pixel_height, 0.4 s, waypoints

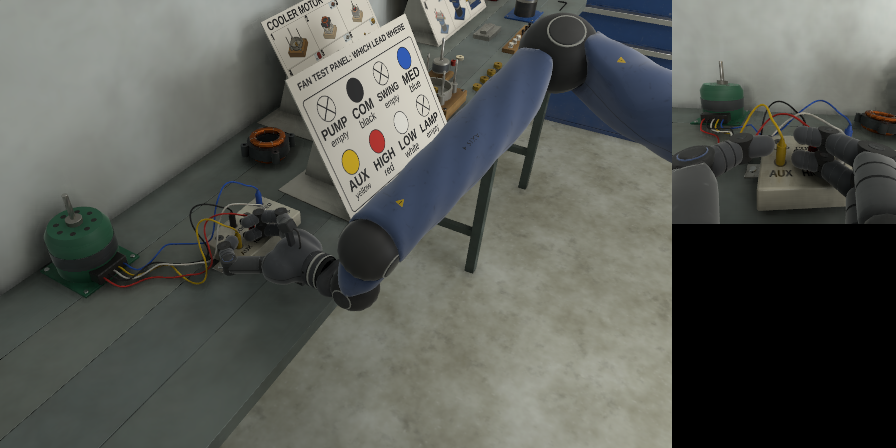R -183 666 788, -79 10 61, 61 -2 79, 20, tips 0 -22 159, 15 20 160, -15 20 159. Base. Camera 725, -1 63 77, 100 1 0

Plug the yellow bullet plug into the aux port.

R238233062500500500502t500499499i500502500m500502500 B500500500
